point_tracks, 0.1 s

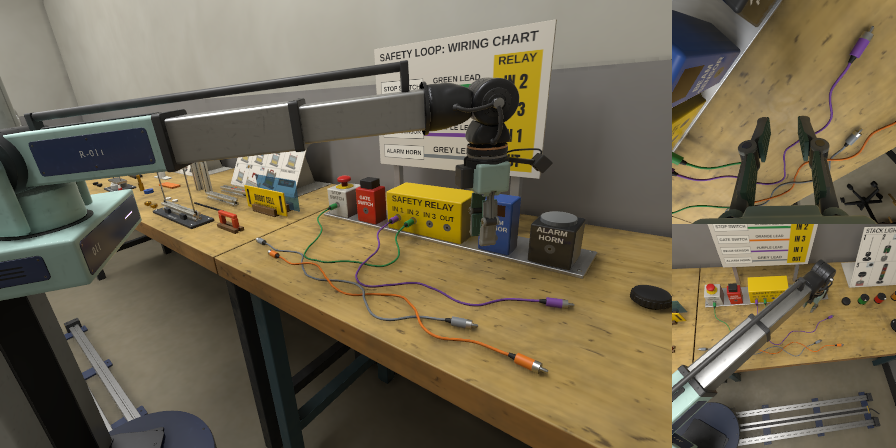R 266 15 667, 10 92 37, 4 37 -93, 32. Base. Camera 381, -10 -92 -37
0: (484.8, 166.6, 0.622)
1: (475.7, 225.9, 0.691)
2: (487.4, 237.2, 0.643)
base: (0.000, 0.000, 0.000)

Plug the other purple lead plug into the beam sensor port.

0: (521.9, 174.8, 0.575)
1: (512.0, 237.8, 0.642)
2: (520.2, 251.2, 0.595)
